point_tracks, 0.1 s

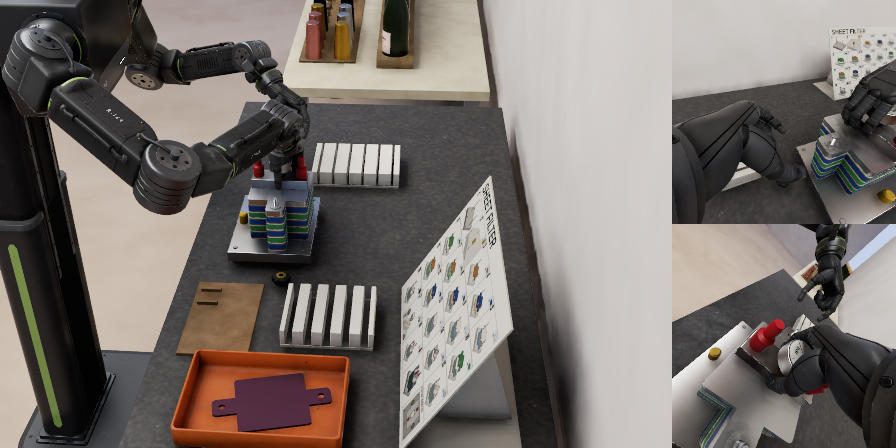R -112 -91 1824, 0 84 54, 6 -54 84, 30, tips 16 21 105, 21 64 105, 3 64 104, -10 75 102, -23 76 91. L -100 -198 1952, -4 99 -11, -100 -3 8, 35, tips 13 -6 105, 13 -72 106, 5 -36 62, -8 -34 56, -18 -32 50. Base. Camera 1882, -1 -83 -56
0: (277.8, 125.5, 1.759)
1: (278.7, 184.6, 1.803)
2: (281.4, 172.4, 1.845)
3: (0.016, 0.021, 0.105)
4: (0.021, 0.064, 0.105)
5: (0.003, 0.064, 0.104)
6: (-0.010, 0.075, 0.102)
7: (-0.023, 0.076, 0.091)
10: (291.7, 78.9, 1.966)
11: (276.6, 132.0, 1.955)
12: (301.7, 132.7, 1.950)
13: (0.013, -0.006, 0.105)
14: (0.013, -0.072, 0.106)
15: (0.005, -0.036, 0.062)
16: (-0.008, -0.034, 0.056)
17: (-0.018, -0.032, 0.050)
base: (0.000, 0.000, 0.000)

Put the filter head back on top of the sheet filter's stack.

0: (277.6, 125.4, 1.759)
1: (278.8, 182.7, 1.808)
2: (280.8, 173.8, 1.839)
3: (0.015, 0.021, 0.105)
4: (0.021, 0.063, 0.105)
5: (0.003, 0.064, 0.105)
10: (291.7, 78.8, 1.965)
11: (276.5, 132.0, 1.955)
12: (301.8, 132.7, 1.950)
14: (0.013, -0.071, 0.106)
16: (-0.008, -0.033, 0.056)
17: (-0.017, -0.032, 0.050)
